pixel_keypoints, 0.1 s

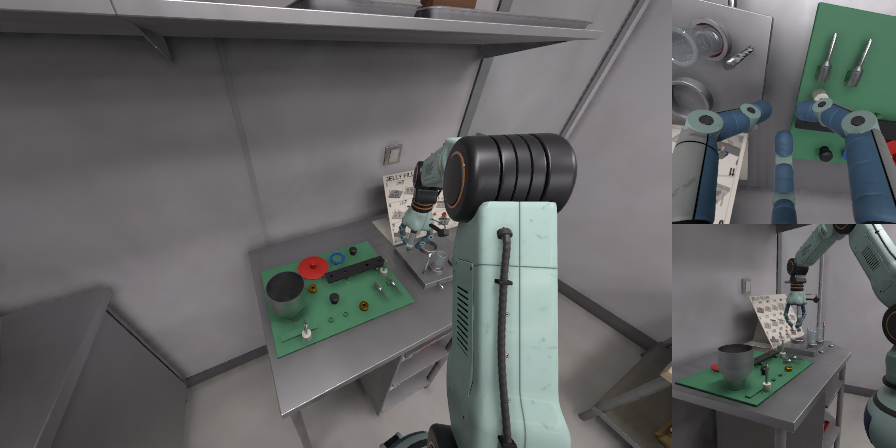R 252 71 751, 1 80 60, -100 2 -1, 26, tips 0 -22 146, 18 10 146, -18 10 146. Base. Camera 665, 0 -80 -60

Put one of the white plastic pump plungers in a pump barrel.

R568487501570532497553530504t500499500i501500501m499500500 B500500500
